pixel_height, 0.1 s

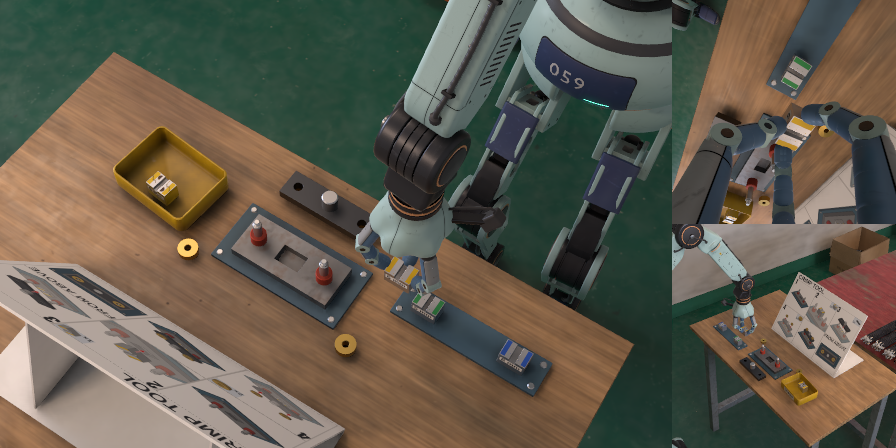R 94 1085 565, 1 100 0, -56 0 -83, 24, tips 0 -6 145, 24 13 146, -23 12 146. Base. Camera 1191, 1 87 50, 100 -1 0

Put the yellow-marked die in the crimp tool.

R365245107500499501485t500507496i488494496m513494495 B500500500
